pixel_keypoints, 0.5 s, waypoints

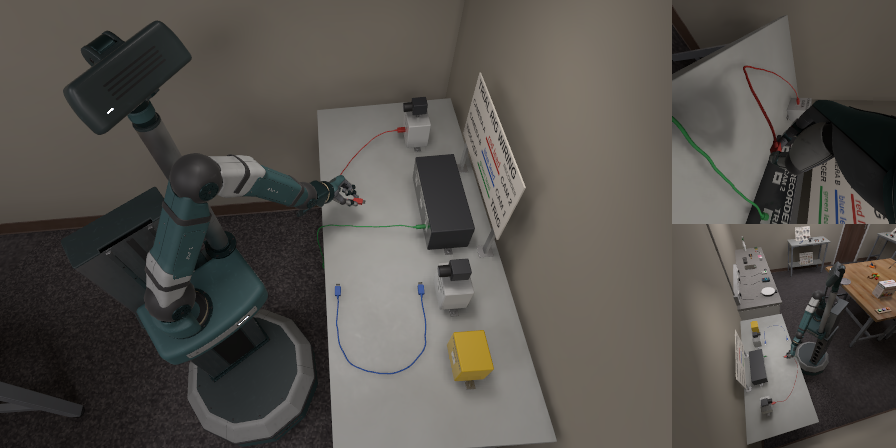R 59 -78 1298, 70 44 56, 13 -85 51, 4, tips 15 34 124, 16 60 125, 7 45 63. Base. Camera 2024, -6 -54 -84

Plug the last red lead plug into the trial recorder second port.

R491434500517464502518459498t504530487i506471486m500500500 B606514656
